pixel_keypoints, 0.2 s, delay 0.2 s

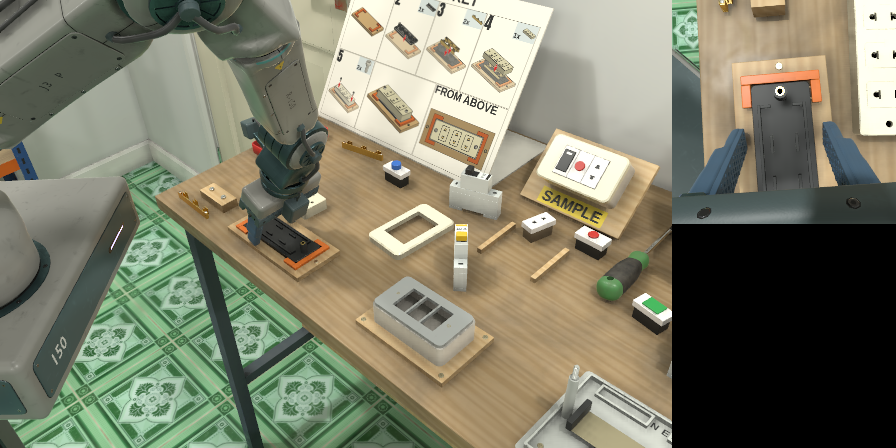R -98 2 1010, -20 52 83, 74 -48 47, 62. Camera 636, -9 -79 -61

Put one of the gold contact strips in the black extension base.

R443421490413507491454470491
